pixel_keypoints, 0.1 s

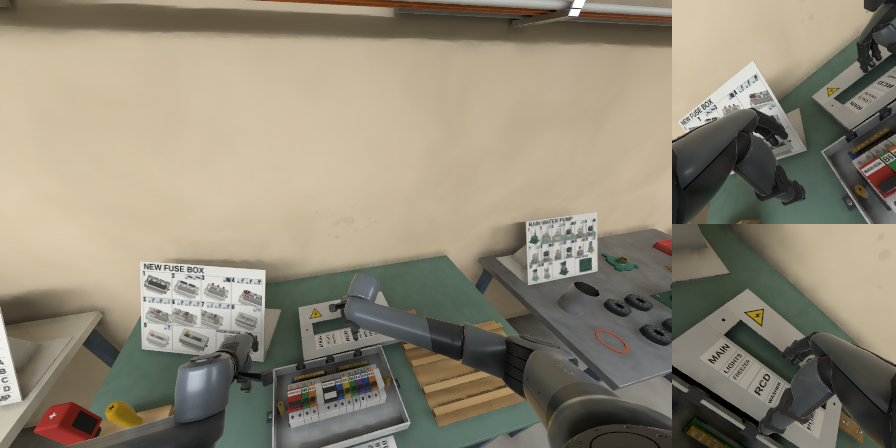R 48 333 746, 7 95 29, -22 -27 94, 90, tips 17 -6 124, 28 100 125, 6 100 125, -17 100 121. L -211 346 544, 0 82 57, 22 55 -80, 70, tips 17 -4 124, 28 -90 125, 6 -90 125, -16 -90 121. Base. Head -14 34. Camera 1616, 0 -83 -56

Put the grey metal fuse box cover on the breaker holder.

R511606514517668521509637507t500500500i500500500m500500500r500500500 L401671501411744495414681506t500500500i500500500m500500500r500500500 E500500
